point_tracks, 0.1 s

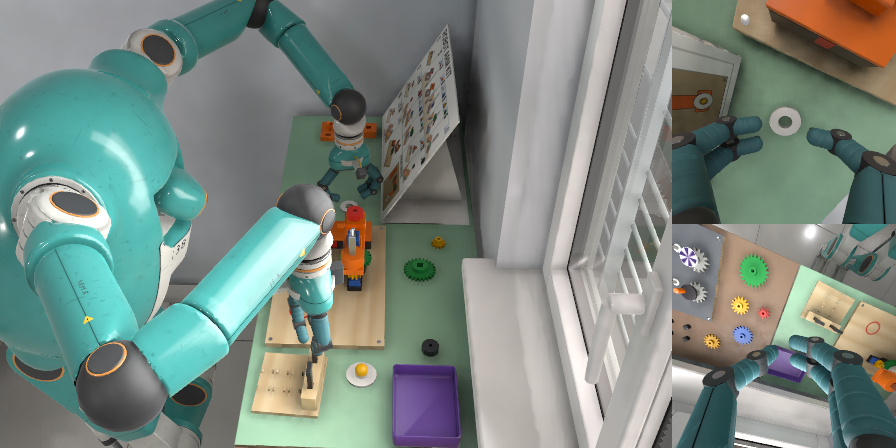R -32 164 1126, 3 76 65, -35 -60 72, 11, tips 0 -15 145, 12 13 146, -12 14 147. L 31 -57 1744, 2 76 65, -96 20 -20, 45, tips 0 31 129, 12 -30 130, -12 -31 130. Base. Camera 1114, -3 -76 -65
0: (308.7, 278.1, 1.048)
1: (316.4, 346.2, 1.114)
2: (309.1, 330.7, 1.137)
3: (0.000, -0.015, 0.145)
4: (0.012, 0.013, 0.146)
5: (-0.012, 0.014, 0.147)
10: (348.2, 152.7, 1.667)
11: (334.9, 200.1, 1.738)
12: (362.9, 194.3, 1.751)
13: (0.000, 0.031, 0.129)
14: (0.012, -0.030, 0.130)
15: (-0.012, -0.031, 0.130)
base: (0.000, 0.000, 0.000)

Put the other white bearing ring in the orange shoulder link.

0: (308.6, 278.0, 1.048)
1: (316.3, 346.3, 1.114)
2: (309.0, 330.6, 1.137)
4: (0.012, 0.014, 0.146)
10: (348.1, 154.7, 1.671)
11: (334.9, 202.0, 1.742)
12: (362.8, 196.2, 1.755)
14: (0.012, -0.031, 0.130)
